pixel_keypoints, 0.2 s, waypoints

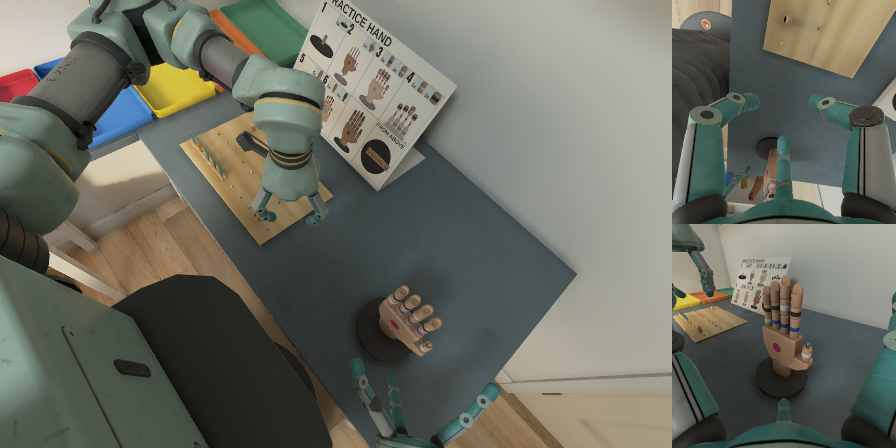R 118 223 496, 16 -87 48, 79 40 46, 142, tips 0 -109 127, 96 55 129, -96 55 129. L -80 -30 590, -11 46 88, 5 -88 47, 64, tips 0 40 147, 34 -20 147, -35 -20 146. Base. Camera 690, 11 -46 -88

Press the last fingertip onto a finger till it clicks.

R571853500536698500608728500t500500500i500500500m500500500 L431406569442437557429493556t500500500i501500500m499500500 B500500500
